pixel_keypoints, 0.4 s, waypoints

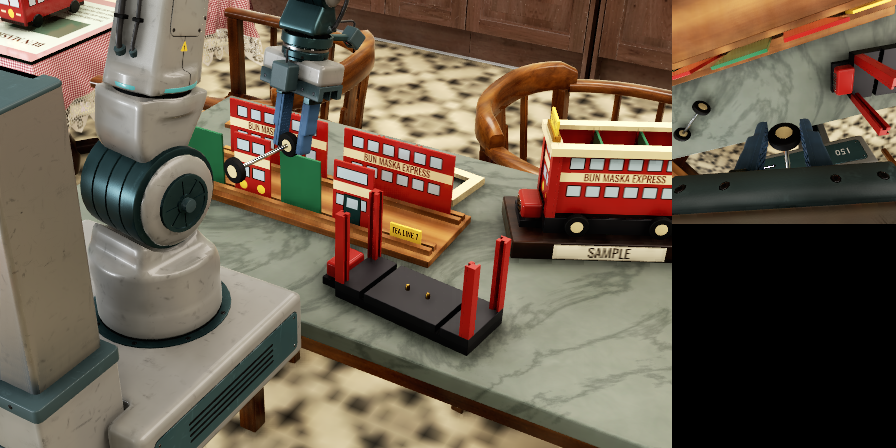R -61 -116 1358, -15 92 37, 73 35 -58, 34. Base. Camera 774, 1 -86 -52

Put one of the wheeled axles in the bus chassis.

R574286457544409456574425459 B500500500
